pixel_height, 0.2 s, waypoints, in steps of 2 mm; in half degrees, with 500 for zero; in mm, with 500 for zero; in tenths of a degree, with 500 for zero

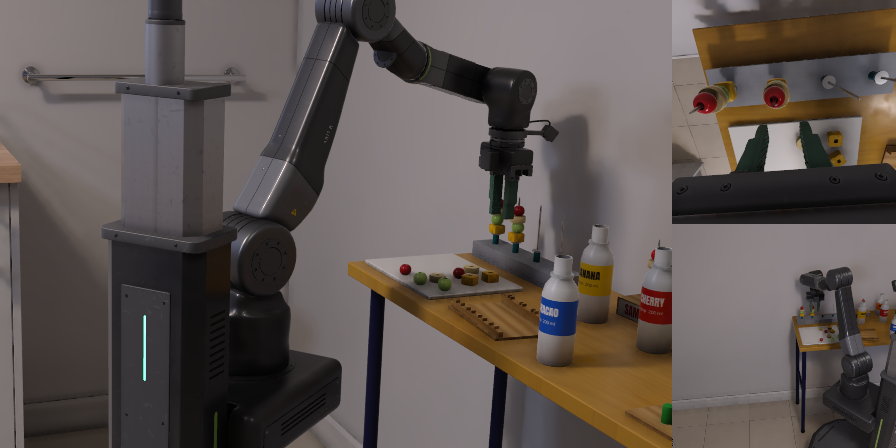R 325 418 2009, 0 100 0, 41 0 -91, 34. Base. Camera 1352, 1 22 98, 100 -4 0

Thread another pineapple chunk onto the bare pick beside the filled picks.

R495221460500500500499 B500500500
